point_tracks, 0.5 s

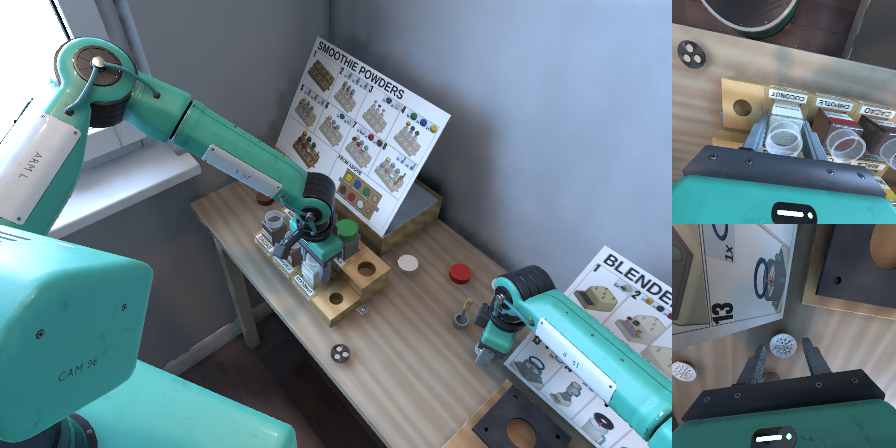R 302 247 857, -3 66 75, -51 64 -58, 53. L -43 92 916, -2 66 75, -64 -58 50, 46. Base. Camera 1624, 2 -66 -75
0: (505.6, 316.4, 0.767)
1: (491.6, 332.0, 0.878)
2: (480.3, 361.5, 0.836)
10: (314.1, 229.6, 0.826)
11: (305.7, 256.5, 0.932)
12: (324.7, 276.0, 0.899)
base: (0.000, 0.000, 0.000)

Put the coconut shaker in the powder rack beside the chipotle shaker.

0: (505.5, 316.5, 0.767)
1: (491.5, 332.1, 0.878)
2: (480.3, 361.6, 0.835)
10: (314.1, 232.0, 0.831)
11: (306.5, 259.5, 0.936)
12: (323.5, 277.0, 0.907)
